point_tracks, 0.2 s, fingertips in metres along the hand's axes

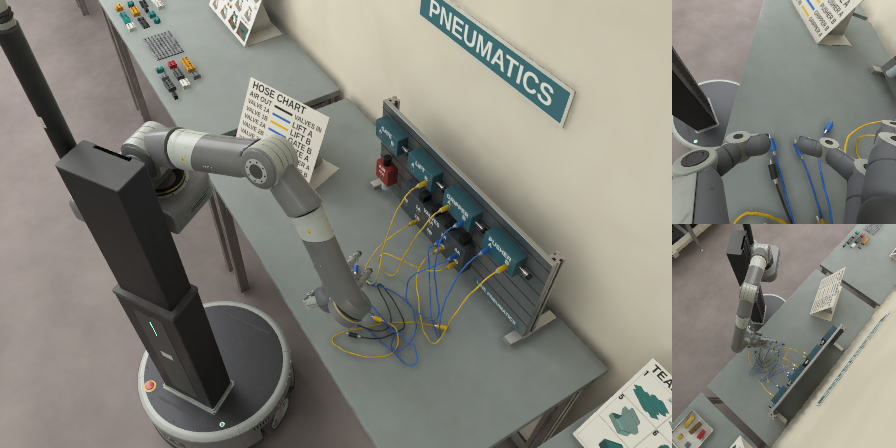R -27 177 1696, -22 -7 97, 84 -53 15, 30, tips 0 -28 158, 30 122 159, 0 26 160, -30 124 157. Base. Camera 1515, -2 -64 -76
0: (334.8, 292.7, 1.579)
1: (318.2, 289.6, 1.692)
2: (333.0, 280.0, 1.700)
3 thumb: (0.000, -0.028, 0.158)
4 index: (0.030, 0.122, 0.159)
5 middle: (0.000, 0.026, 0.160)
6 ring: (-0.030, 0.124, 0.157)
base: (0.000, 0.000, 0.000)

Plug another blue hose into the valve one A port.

0: (340.6, 297.8, 1.598)
1: (318.2, 297.9, 1.702)
2: (329.1, 287.8, 1.715)
3 thumb: (0.000, -0.025, 0.158)
4 index: (0.030, 0.125, 0.157)
5 middle: (0.000, 0.021, 0.159)
